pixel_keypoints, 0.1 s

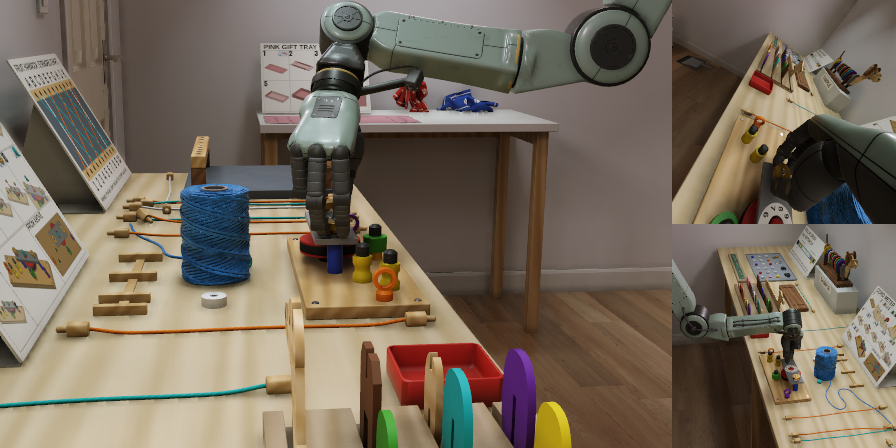R -1 -4 1129, -1 98 21, -25 21 -95, 16, tips 20 37 148, 33 72 149, 7 73 149, -14 51 67. Camera 318, 1 -98 -21

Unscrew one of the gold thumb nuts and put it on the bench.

R499354499497493493499499505t504540481i495480491m499481491r500500500
